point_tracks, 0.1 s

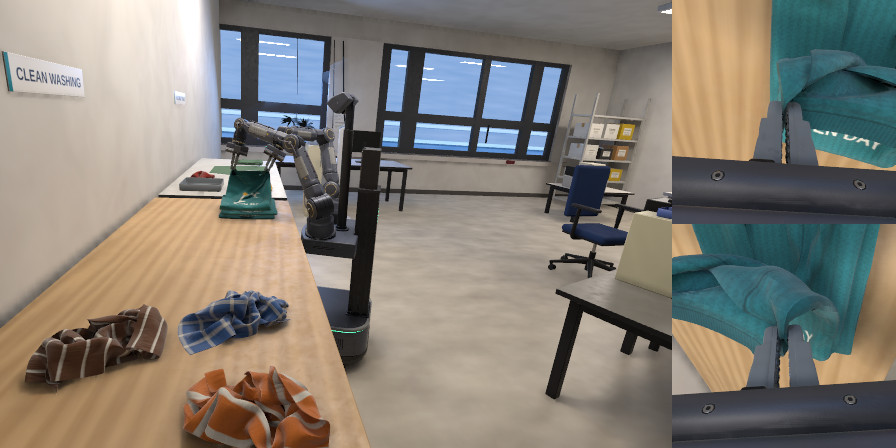R -368 -295 2006, -40 91 -13, 85 42 31, 7. L -538 -296 1960, -23 97 4, 94 21 27, 3. Base. Camera 1318, 7 -96 -28
0: (275.8, 148.3, 2.021)
1: (264.1, 166.8, 2.002)
2: (268.7, 169.2, 2.010)
10: (237.1, 144.0, 1.955)
11: (234.4, 167.1, 1.963)
12: (229.9, 166.0, 1.957)
base: (0.000, 0.000, 0.000)

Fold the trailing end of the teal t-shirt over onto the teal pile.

0: (274.5, 152.2, 2.046)
1: (263.3, 170.5, 2.020)
2: (267.9, 172.8, 2.029)
10: (236.6, 147.9, 1.982)
11: (233.6, 170.5, 1.983)
12: (229.8, 169.6, 1.977)
